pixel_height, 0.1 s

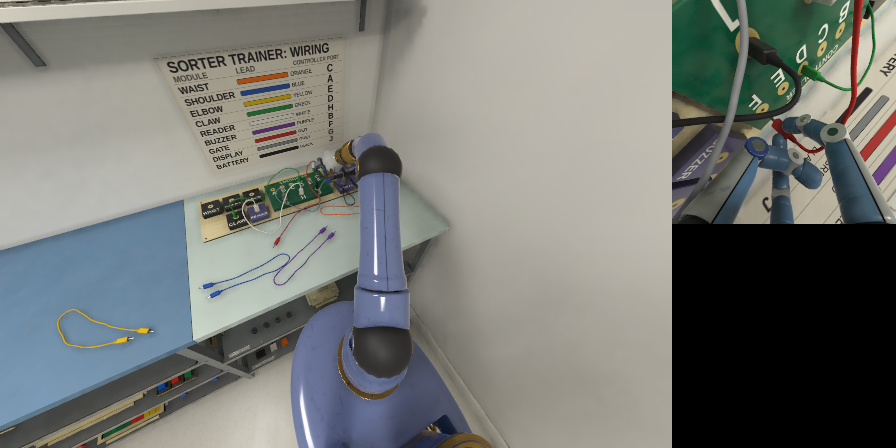R -80 582 793, -64 64 42, -51 -77 38, 17, tips 0 27 99, 11 0 143, -11 0 144. Base. Camera 654, 0 77 64, 100 0 0

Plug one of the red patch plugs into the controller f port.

R316168068501500501485t500500501i485498492m515498492 B500500500
